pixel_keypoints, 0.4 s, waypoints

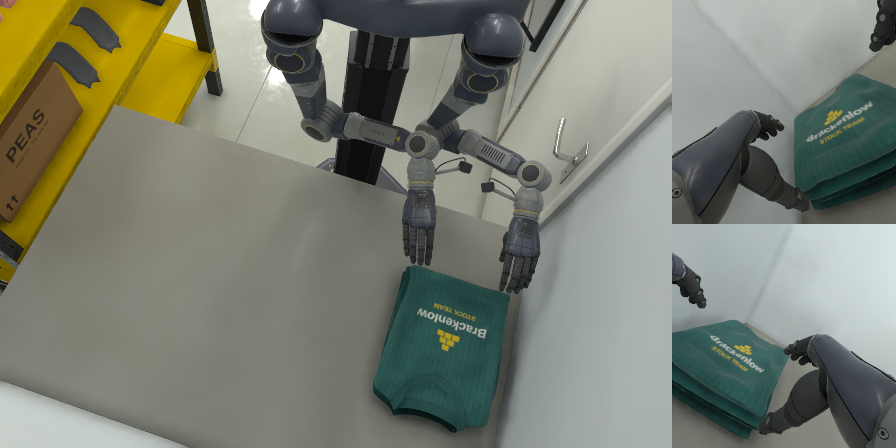R 215 52 1345, 5 82 58, -13 58 -81, 96, tips 15 -9 124, 21 104 125, 4 103 125, -13 102 122, -28 102 104. L 403 115 1340, -13 81 57, 19 -55 81, 96, tips 15 9 124, 21 -104 124, 4 -103 126, -12 -104 122, -28 -102 104. Base. Camera 1409, 6 -40 -91

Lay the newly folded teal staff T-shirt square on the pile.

R580460462576497470576547472t500496500i500501500m500503500r500505500l500503498 L680502480662538482665584488t500503499i500498500m500497500r500497500l500497498 B500500500
